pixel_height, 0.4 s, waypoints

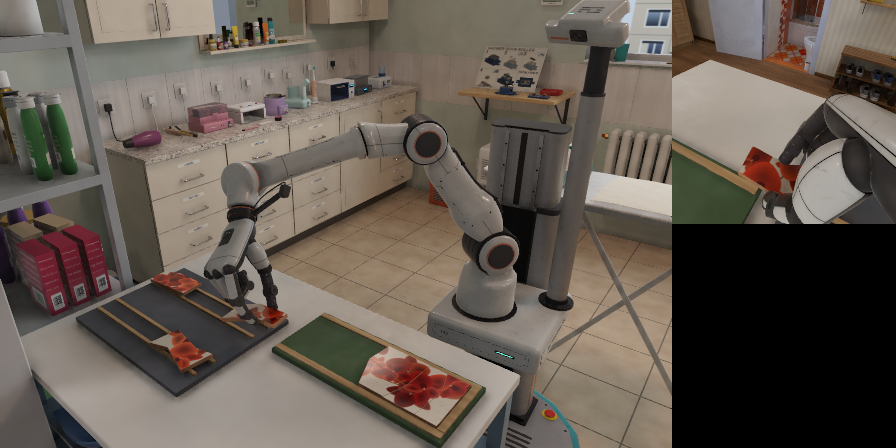R -168 594 898, 39 89 -25, -53 0 -85, 23, tips 21 36 176, 21 97 178, 9 63 89, -14 60 79, -31 59 72. Base. Camera 686, -1 41 91, 100 2 0

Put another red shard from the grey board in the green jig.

R288313089499450497485t503525494i503475493m500499500r500500500l501500500 B500500500
